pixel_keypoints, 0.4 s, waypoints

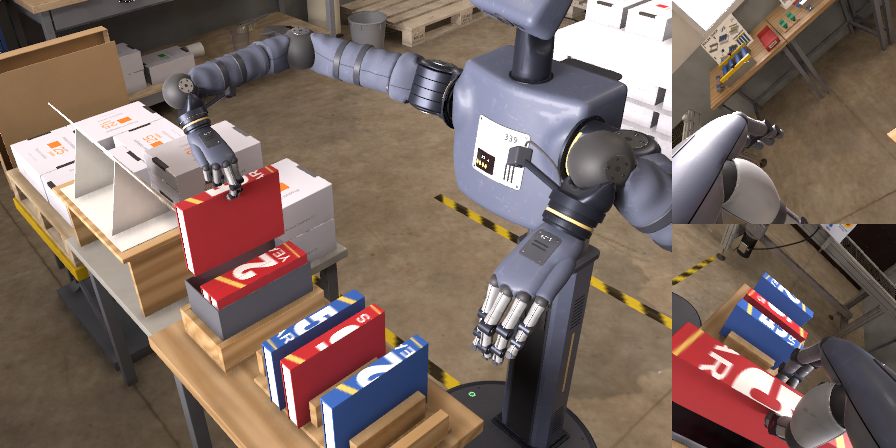R -231 -75 1499, 5 82 57, 63 42 -66, 28, tips 15 26 124, 24 69 125, 7 69 125, -10 43 56, -22 42 51. L 222 123 881, 6 82 57, 80 -38 47, 96, tips 15 12 123, 21 -106 124, 4 -106 125, -13 -107 122, -28 -104 102. Camera 1142, -6 -82 -57

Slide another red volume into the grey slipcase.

R391393522391463515399472521t504533487i498482494m499483493r500500500l500500500 L686530500707615500645676500
